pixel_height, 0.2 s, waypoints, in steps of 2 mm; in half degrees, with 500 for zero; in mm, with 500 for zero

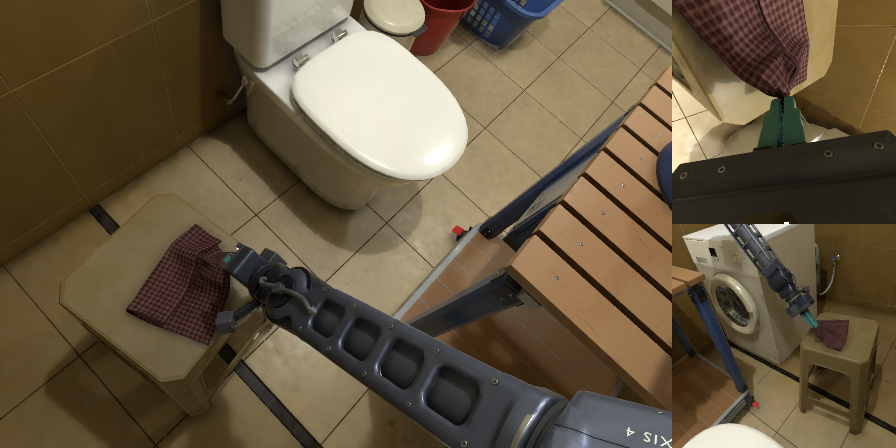R -31 749 239, -46 75 47, -68 -64 35, 3. Camera 1330, 18 90 39, 98 -20 0

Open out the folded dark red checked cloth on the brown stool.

R234262288499500498497
